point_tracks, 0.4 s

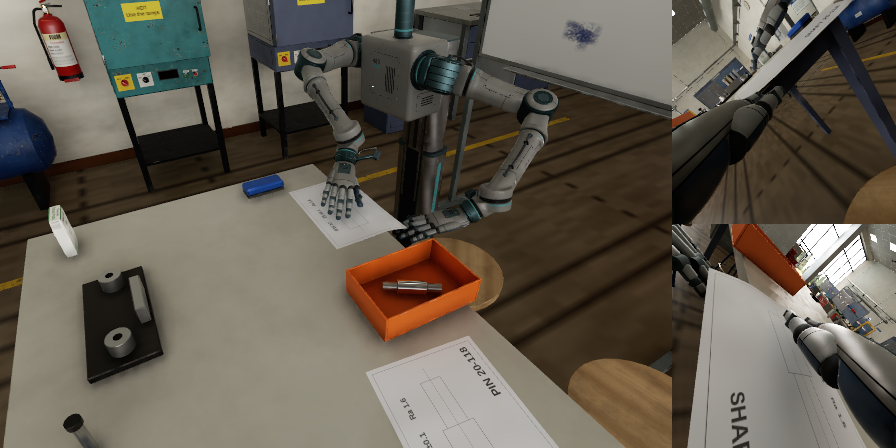R 24 -36 1125, -10 93 36, -9 35 -93, 20, tips 56 104 74, 29 133 99, 5 144 103, -17 142 93, -40 120 81. L 244 53 1111, -33 79 52, 93 20 29, 25, tips 56 -104 74, 27 -140 92, 5 -149 97, -18 -142 92, -39 -120 81. Camera 1492, -2 -81 -59
0: (348.1, 168.0, 1.082)
1: (343.9, 207.8, 1.143)
2: (342.9, 212.3, 1.106)
3: (0.056, 0.104, 0.074)
4: (0.029, 0.133, 0.099)
5: (0.005, 0.144, 0.103)
6: (-0.017, 0.142, 0.093)
7: (-0.040, 0.120, 0.081)
10: (443.9, 206.9, 1.049)
11: (430.6, 243.6, 1.118)
12: (416.2, 240.6, 1.104)
13: (0.056, -0.104, 0.074)
14: (0.027, -0.140, 0.092)
15: (0.005, -0.149, 0.097)
16: (-0.018, -0.142, 0.092)
17: (-0.039, -0.120, 0.081)

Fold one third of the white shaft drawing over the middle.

0: (347.9, 167.3, 1.081)
1: (343.8, 206.8, 1.145)
2: (342.7, 212.0, 1.102)
4: (0.027, 0.139, 0.093)
5: (0.004, 0.150, 0.097)
6: (-0.018, 0.141, 0.093)
10: (443.9, 206.9, 1.049)
11: (430.6, 243.6, 1.118)
12: (416.2, 240.5, 1.104)
14: (0.026, -0.140, 0.092)
15: (0.004, -0.149, 0.097)
16: (-0.018, -0.143, 0.092)
17: (-0.040, -0.120, 0.081)
